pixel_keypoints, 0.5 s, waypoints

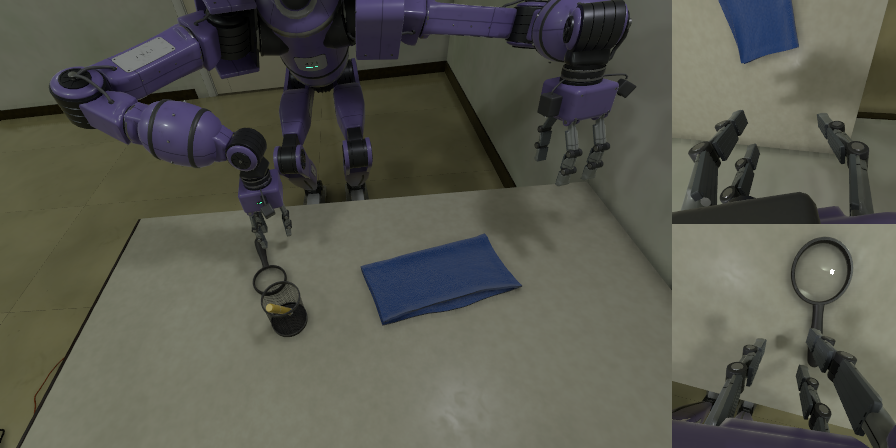R -155 17 882, 11 68 73, -98 17 -1, 50. L 454 -123 705, 14 79 59, -19 -57 80, 90. Camera 702, -11 -68 -73

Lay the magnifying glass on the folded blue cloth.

R407470483434515489408527480 L735322500
